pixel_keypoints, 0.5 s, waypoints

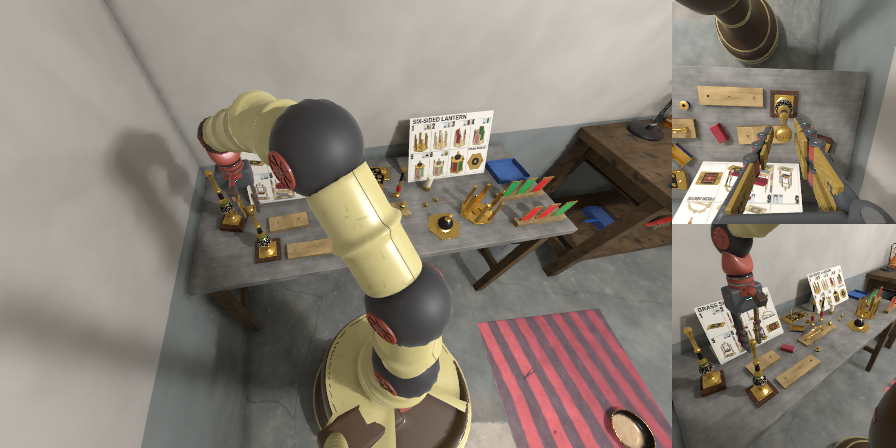R -282 -51 819, 0 58 82, -97 20 -15, 34. Camera 916, 0 -58 -81

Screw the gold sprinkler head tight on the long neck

R402436500417466513410484486
